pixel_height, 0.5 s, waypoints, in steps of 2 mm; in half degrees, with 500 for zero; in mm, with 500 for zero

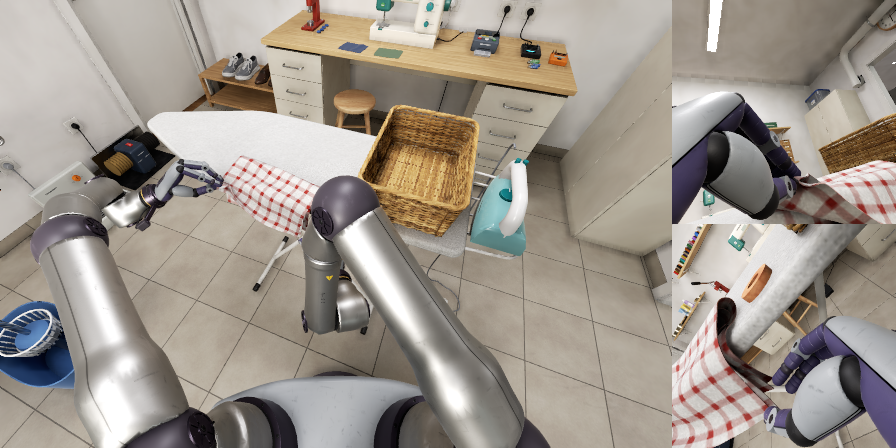R -77 626 427, -81 15 57, 59 26 77, 24, tips 17 32 136, 24 72 138, 5 73 137, -14 76 134. L -318 517 535, 91 35 21, -26 90 -35, 0, tips 12 -40 135, 22 -49 136, 5 -53 138, -12 -52 134. Camera 1436, 0 79 61, 100 0 0

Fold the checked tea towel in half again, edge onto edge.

R305237403500500500506t500497500i500502500m500501500r500500500 Lt509466483i498520489m500513492r500500500
